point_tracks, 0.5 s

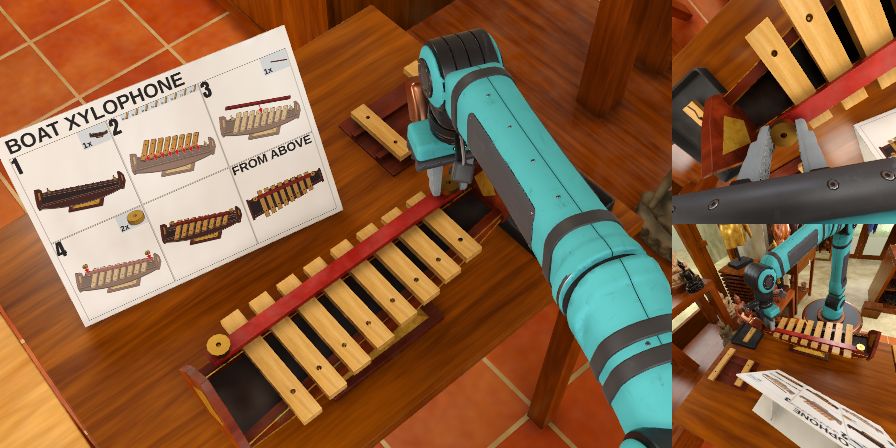R 155 -57 1248, 4 56 83, -96 24 -11, 27. Camera 1140, -5 -56 -82
0: (453.4, 125.3, 1.148)
1: (463.6, 177.4, 1.250)
2: (431.0, 185.4, 1.245)

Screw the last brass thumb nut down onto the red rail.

0: (453.1, 125.6, 1.148)
1: (458.1, 191.0, 1.238)
2: (437.2, 172.2, 1.258)
